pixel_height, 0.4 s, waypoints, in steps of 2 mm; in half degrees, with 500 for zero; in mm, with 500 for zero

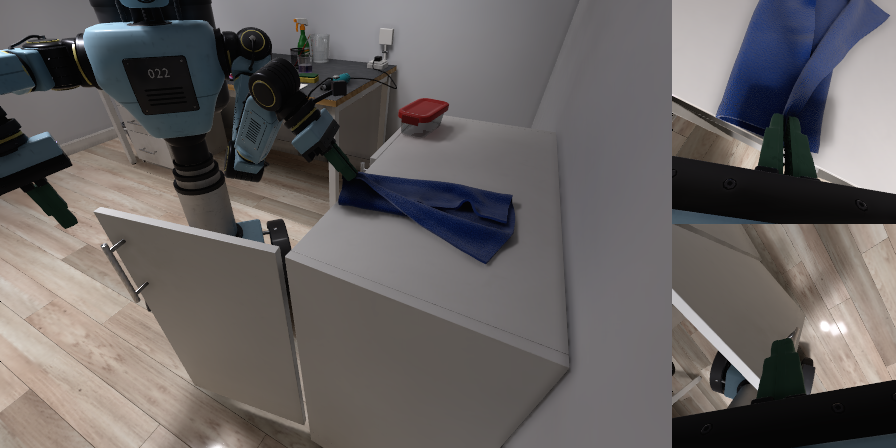R -433 300 404, 20 98 0, -72 15 -68, 0. L 25 302 559, 64 75 -14, -22 0 -98, 4. Camera 1155, 0 61 79, 100 1 0

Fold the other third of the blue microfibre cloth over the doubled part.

R065218428 L349171424500499500496
